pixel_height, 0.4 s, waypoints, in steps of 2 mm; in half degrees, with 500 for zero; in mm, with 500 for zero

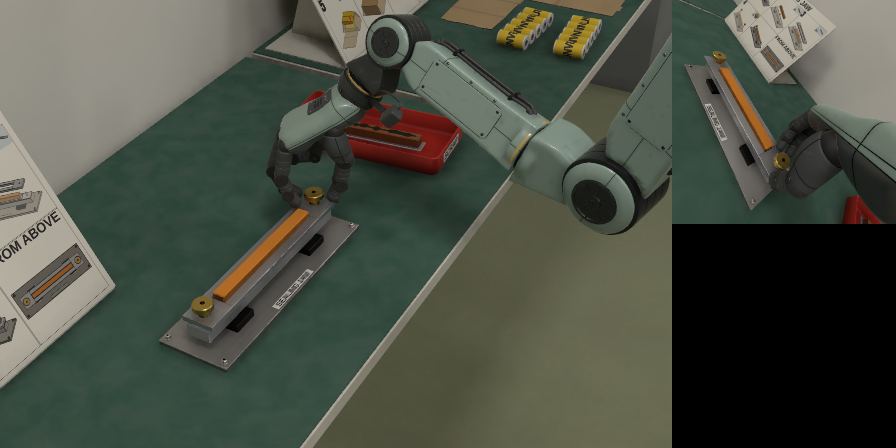R -61 815 1141, 0 100 0, -100 0 2, 36, tips 20 29 148, 30 83 150, 8 83 150, -13 48 79. Camera 1737, -2 61 79, 100 4 0

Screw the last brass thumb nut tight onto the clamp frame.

R313191461500500500490t500506500i500492500m500494500r500500500
